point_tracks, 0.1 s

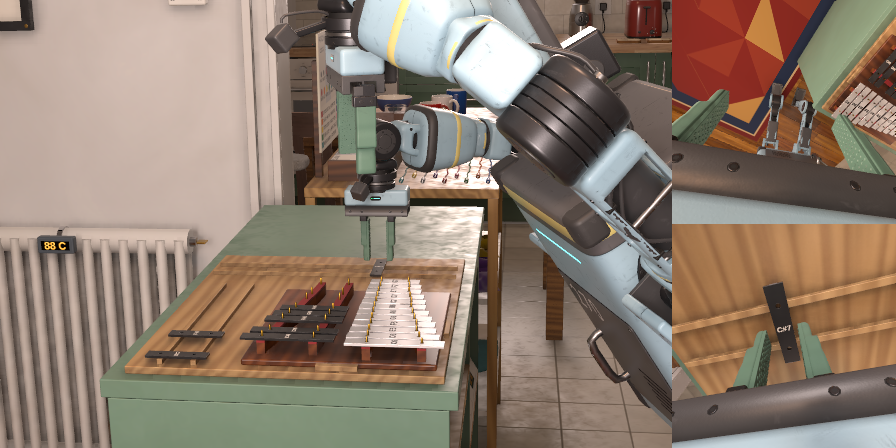R 77 53 2010, 3 97 25, -99 -1 17, 30. L 23 -81 1259, 3 97 25, -15 -24 96, 110. Base. Camera 600, -3 -97 -25
0: (376.4, 187.1, 1.980)
1: (391.7, 252.6, 2.006)
2: (364.0, 252.2, 2.014)
10: (352.8, 43.6, 1.229)
11: (346.1, 141.2, 1.321)
12: (365.9, 162.3, 1.197)
base: (0.000, 0.000, 0.000)

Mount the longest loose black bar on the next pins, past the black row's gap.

0: (376.1, 188.2, 1.980)
1: (391.4, 253.7, 2.006)
2: (363.7, 253.2, 2.015)
10: (352.8, 43.8, 1.229)
11: (346.1, 141.4, 1.321)
12: (365.9, 162.4, 1.197)
